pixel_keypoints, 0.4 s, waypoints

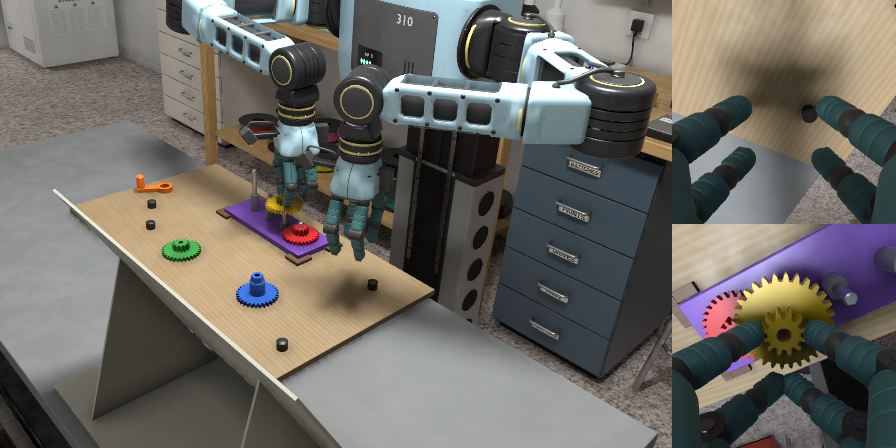R -70 -51 1152, -5 87 49, -30 -48 83, 20, tips 19 -18 130, 19 18 131, -19 5 130, -19 -5 130. L 27 23 993, -4 87 49, 37 -44 82, 37, tips 19 27 131, 19 -27 131, -19 -26 131, -19 26 131. Base. Camera 608, 4 -87 -49

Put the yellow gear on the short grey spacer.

R460365504460468510457457499t500512496i500480492m500485492r500515492 L522411500524510498511535502t500500500i500500500m500499501r500500500 B500500500
